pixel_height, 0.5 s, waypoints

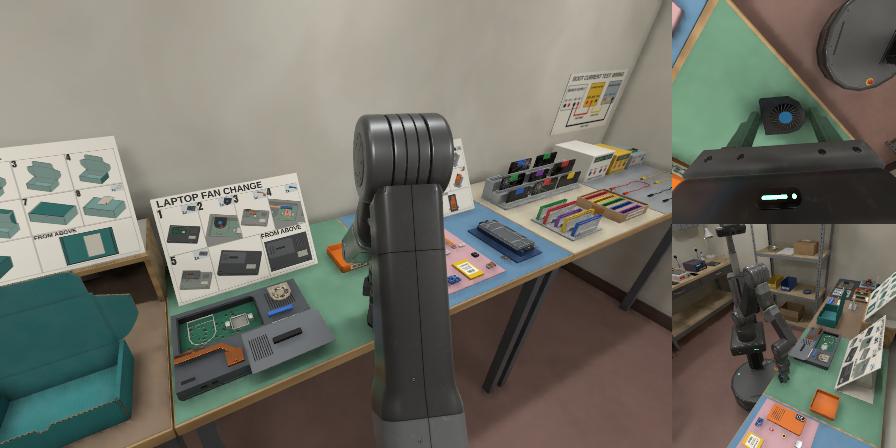R 112 643 591, 0 100 0, -23 0 -97, 72. Base. Camera 660, 0 52 85, 100 0 0

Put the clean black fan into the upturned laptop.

R378314019500500500479 B500500500
